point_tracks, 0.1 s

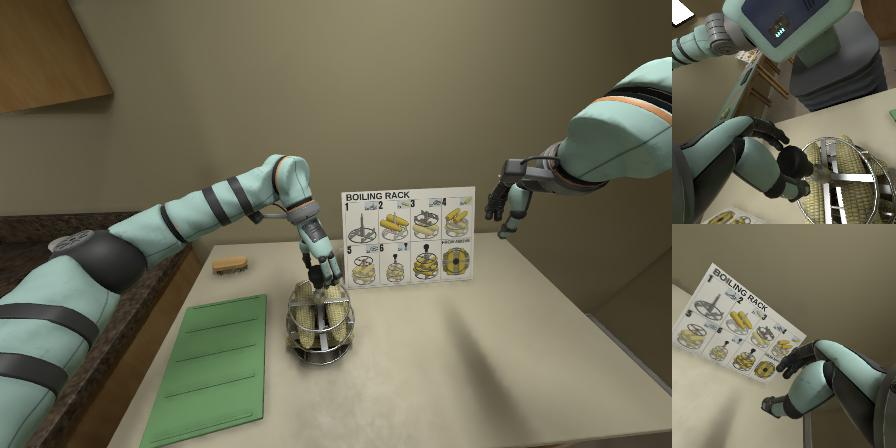R 269 -2 371, -1 80 60, 26 -58 77, 36, tips 13 15 105, 20 63 105, 5 64 105. L -36 101 459, -1 80 60, -69 -44 57, 52, tips 12 -6 104, 20 -71 105, 5 -72 105. Base. Camera 1446, 1 -80 -60
0: (537.9, 149.4, 0.299)
1: (503.4, 232.2, 0.349)
2: (492.9, 212.6, 0.392)
3: (0.013, 0.015, 0.105)
4: (0.020, 0.063, 0.105)
5: (0.005, 0.064, 0.105)
10: (315.2, 225.9, 0.388)
11: (306.5, 262.8, 0.480)
12: (329.5, 282.8, 0.439)
13: (0.012, -0.006, 0.104)
14: (0.020, -0.071, 0.105)
15: (0.005, -0.072, 0.105)
base: (0.000, 0.000, 0.000)

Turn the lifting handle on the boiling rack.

0: (537.9, 149.4, 0.298)
1: (503.5, 232.2, 0.349)
2: (493.0, 212.5, 0.392)
5: (0.005, 0.063, 0.105)
10: (315.1, 225.4, 0.388)
11: (301.7, 267.9, 0.468)
12: (334.7, 276.4, 0.450)
13: (0.012, -0.007, 0.104)
